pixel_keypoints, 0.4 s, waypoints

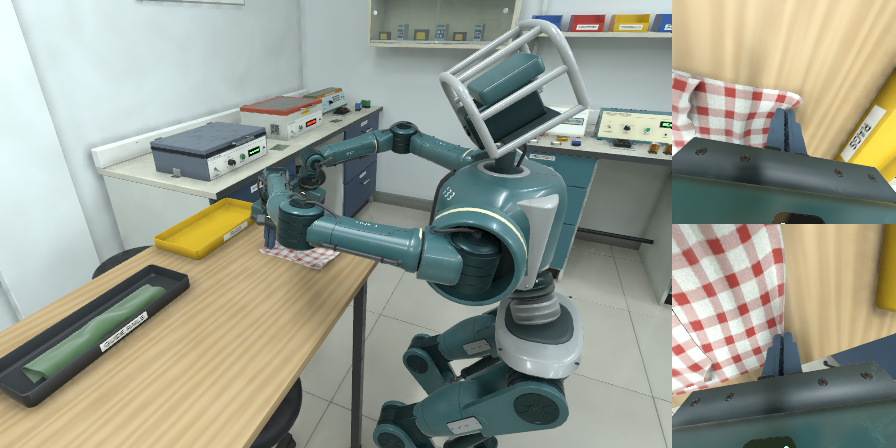R -108 -16 1254, -18 83 53, -88 -37 29, 2. L -189 56 1115, -16 82 54, -89 -36 28, 3. Base. Camera 578, 0 -89 -46

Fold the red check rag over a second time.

R486432471482484474473478475 L454464466441514470451521469 B500500500
